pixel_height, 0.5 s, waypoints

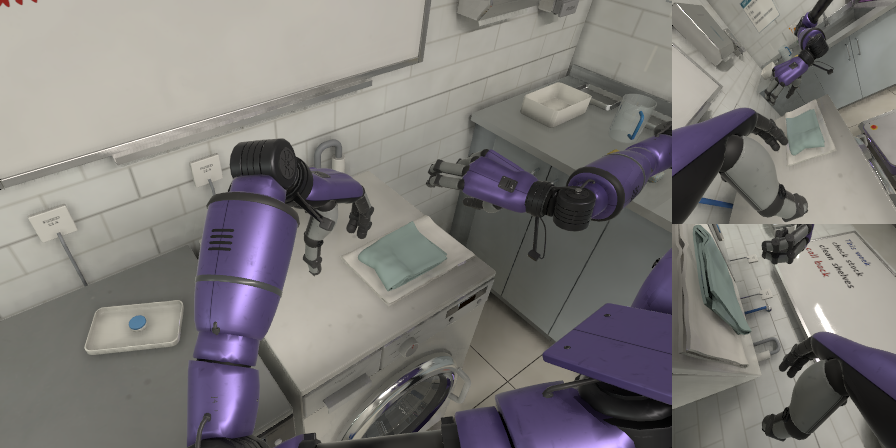R 343 820 1059, -31 61 73, -83 -55 11, 105, tips 26 16 218, 42 148 220, 11 147 220, -17 70 116, -37 68 104. L 8 727 734, 2 100 3, -62 4 -78, 122, tips 26 -8 218, 42 -156 219, 11 -156 219, -17 -70 115, -37 -68 104. Camera 898, 1 67 74, 100 -1 0

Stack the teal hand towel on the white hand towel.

R451189078500500500499t500500500i500500500m500500500r500500500l500500500 L304246194498471502521t500509500i500491500m500491500r500500500l500499500
